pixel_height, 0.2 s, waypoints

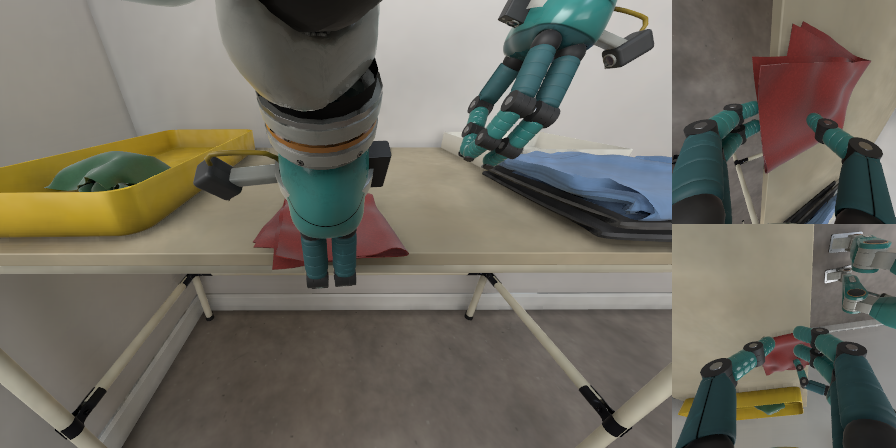R 157 51 272, -34 94 -1, -8 -4 -100, 20, tips 0 -19 145, 12 18 147, -12 18 147. L -8 142 224, 0 84 55, -7 -54 84, 50, tips 0 34 146, 12 -33 147, -12 -33 146. Base. Head 0 29. Camera 157, 0 48 88, 100 0 0

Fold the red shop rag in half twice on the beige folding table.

R477145106t500500500i500500500m500501500 L328236015500500500501t500500500i500500500m500500500 E500500
